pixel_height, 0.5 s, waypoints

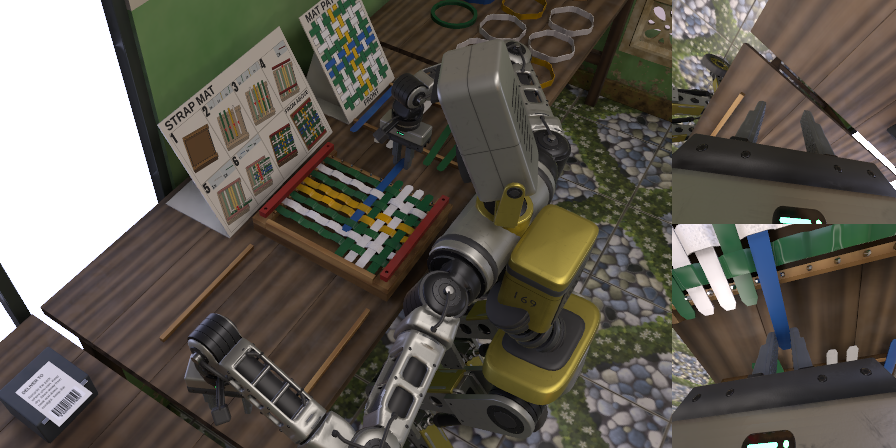R 159 1152 1191, 0 100 0, -84 0 55, 18. L -178 1100 544, 0 100 0, -99 0 11, 50. Base. Camera 1206, 0 76 65, 100 0 0

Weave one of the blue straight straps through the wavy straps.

R399164054500500500496 L230403106 B500500500
